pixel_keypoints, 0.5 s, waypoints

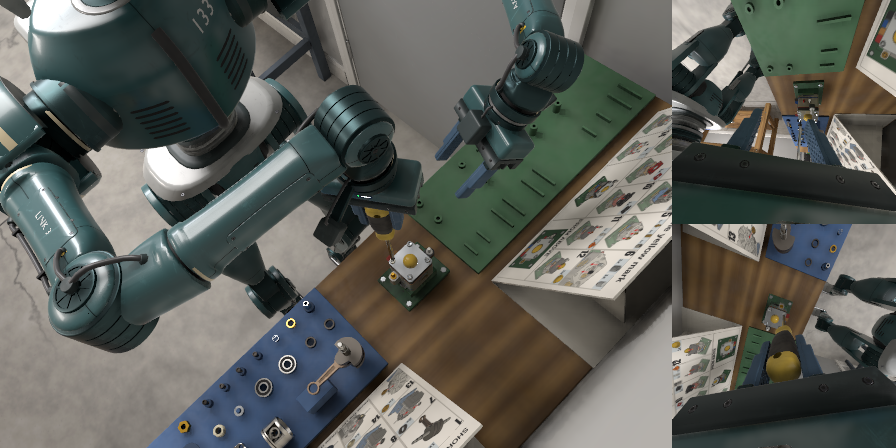R 59 -10 715, 20 40 89, -95 -16 28, 33. L 174 -77 809, -38 55 74, 34 83 -45, 60. Base. Camera 888, -20 -40 -89

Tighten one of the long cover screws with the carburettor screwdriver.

R525421500546479513536497487 L666335500 B500500500
